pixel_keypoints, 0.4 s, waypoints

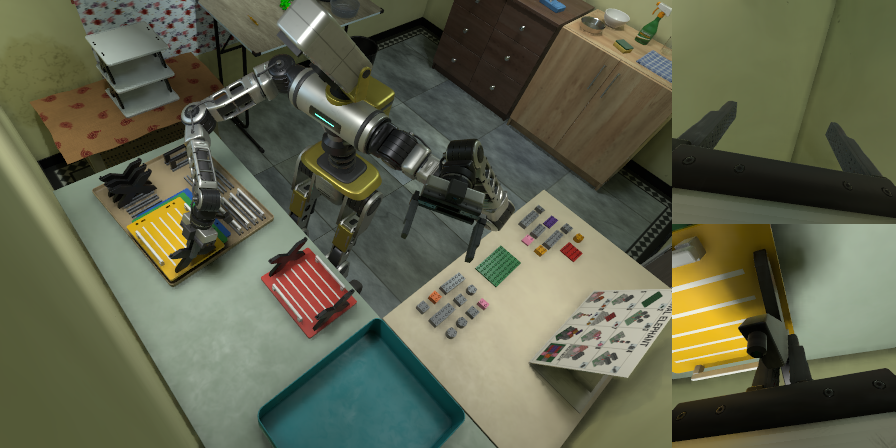R -444 86 1303, -41 74 53, 70 63 -34, 12. L 183 34 764, -36 83 -43, 93 35 -10, 110. Base. Camera 1268, 12 -57 -81

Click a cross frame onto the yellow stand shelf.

R365497500351533502360548498 L616448499
